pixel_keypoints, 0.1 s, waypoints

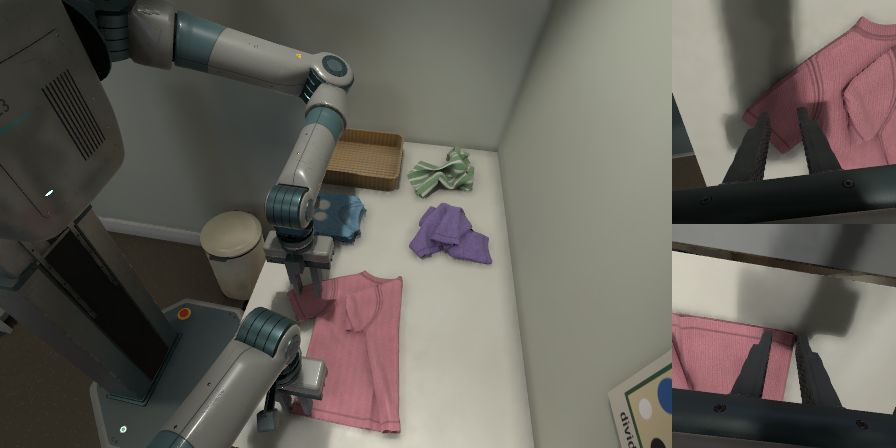R -71 330 706, 8 68 73, -98 -9 19, 30. L -61 146 855, 8 68 73, 98 10 -19, 34. Base. Camera 772, -1 -67 -74

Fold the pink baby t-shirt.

R450729499 L499556488517607489490602490 B500500500
